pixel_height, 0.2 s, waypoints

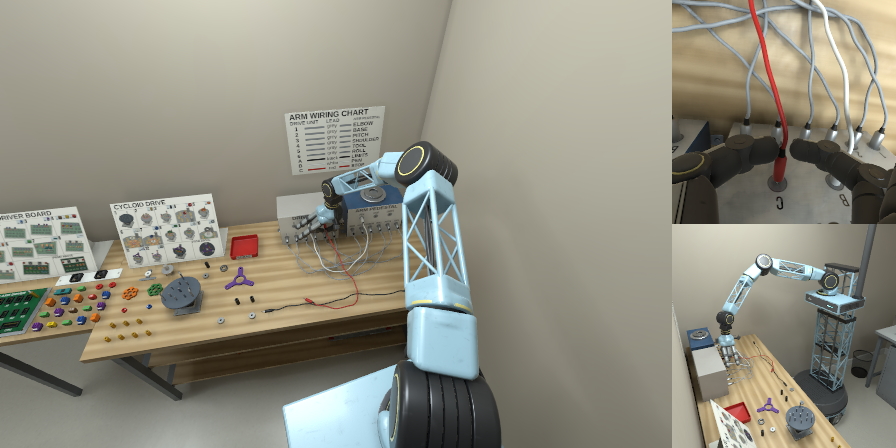R -49 959 900, -17 98 8, -95 -14 -27, 10, tips 0 -17 158, 30 124 157, 0 16 160, -30 123 159. Base. Camera 1074, 0 71 70, 100 0 0

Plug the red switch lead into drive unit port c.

R324230112500501500498t500501500i500500500m500497500r500502498 B500500500
